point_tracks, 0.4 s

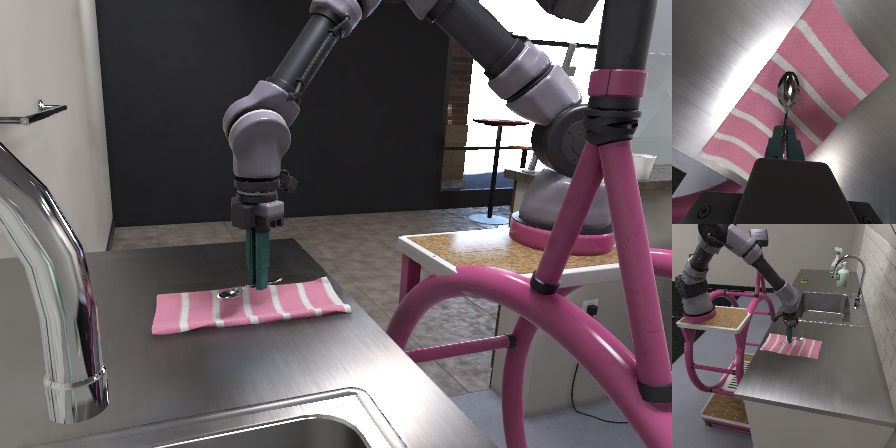R -129 94 838, -3 97 26, -80 -18 57, 6. Camera 352, 4 -97 -26
0: (256.4, 209.2, 0.807)
1: (262.7, 281.7, 0.830)
2: (251.5, 277.9, 0.845)

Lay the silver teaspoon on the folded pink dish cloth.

0: (257.6, 222.7, 0.809)
1: (263.7, 294.6, 0.832)
2: (252.6, 290.6, 0.847)
